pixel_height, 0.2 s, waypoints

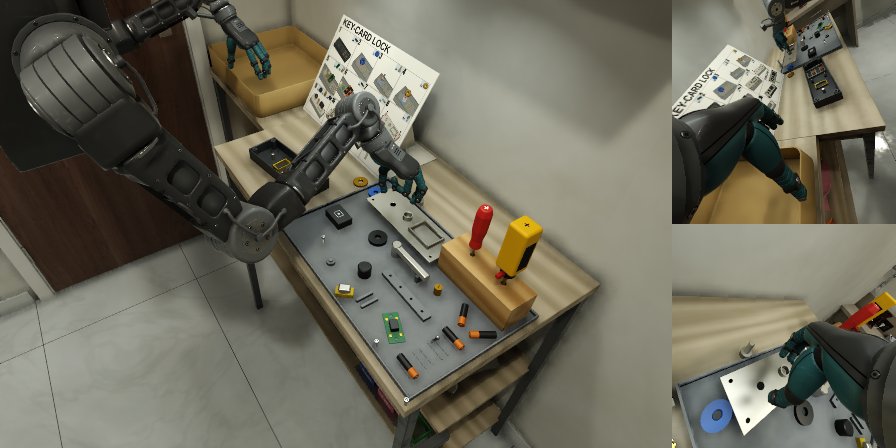R 143 707 805, 0 100 0, 91 0 -42, 57, tips 15 11 124, 24 82 125, 6 83 125, -10 40 66. L -263 630 1256, 1 100 -1, -84 1 55, 96, tips 15 12 123, 21 -106 124, 4 -106 125, -13 -107 122. Base. Camera 783, 0 71 71, 100 1 0

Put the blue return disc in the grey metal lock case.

R394189074501481500499t500500500i500500500m500500500r500500500 L245069153 B500500500
